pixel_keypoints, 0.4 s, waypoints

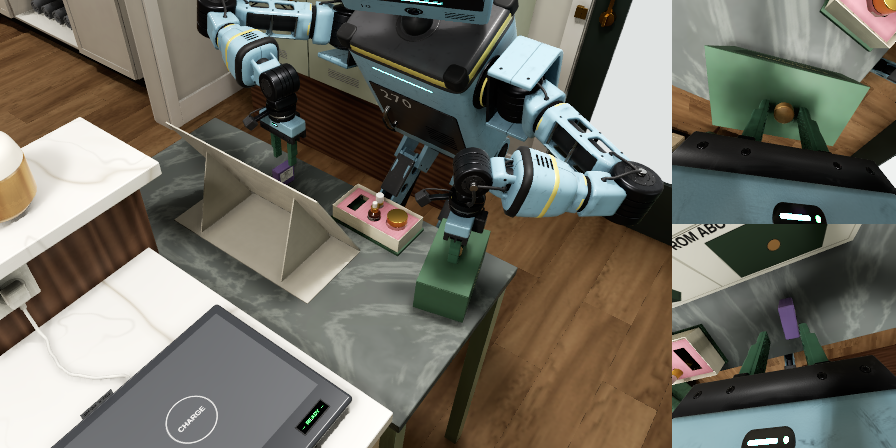R -127 -169 1502, 0 72 70, -74 -47 48, 42. L 251 53 1260, 0 71 70, 39 -65 66, 40. Base. Camera 1022, 0 -71 -70

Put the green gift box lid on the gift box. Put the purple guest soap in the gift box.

R442338504454405504438390504 L627475501623520503614554498 B500500500
